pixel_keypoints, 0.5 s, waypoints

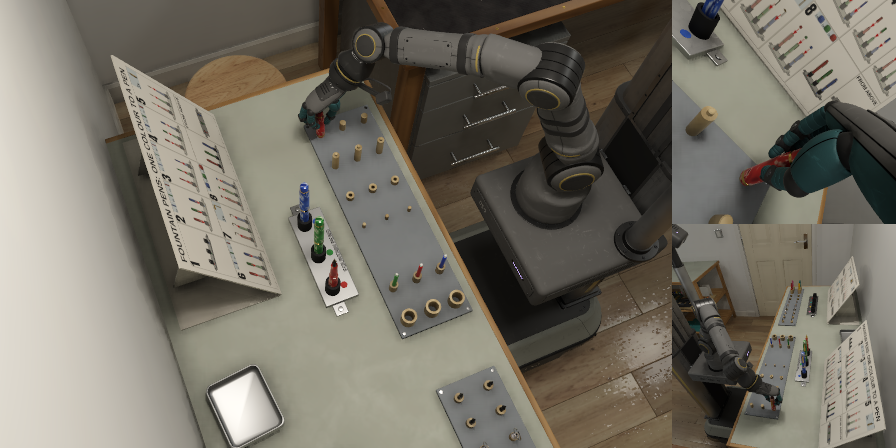R -31 -201 1456, -4 38 93, -92 35 -18, 10, tips 14 27 104, 18 48 105, 4 51 105. Base. Camera 2148, 3 -43 -90

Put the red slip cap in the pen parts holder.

R485301506487347505478352506t500506498i500498499m500494498 B500500500
